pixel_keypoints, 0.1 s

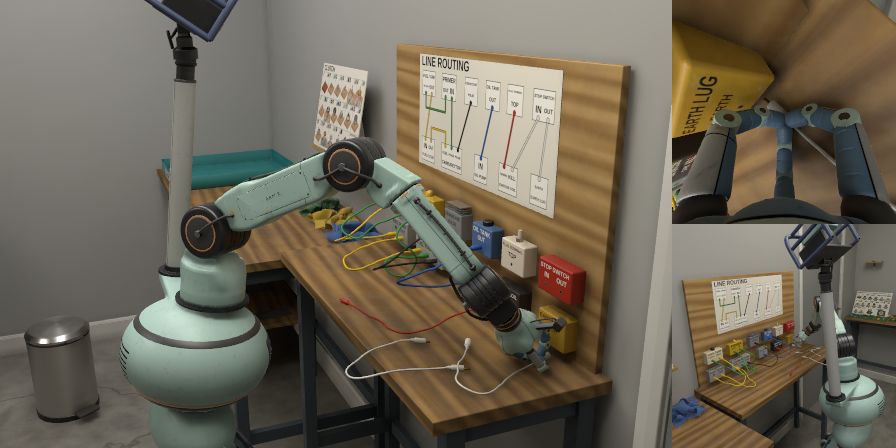R 419 275 1462, 57 60 56, -61 77 -20, 0, tips 0 -7 135, 9 5 133, -5 4 134. Base. Camera 714, -2 -96 -29

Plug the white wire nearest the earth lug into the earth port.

R673658494700696496695707496t500503498i498499499m503498498 B500500500
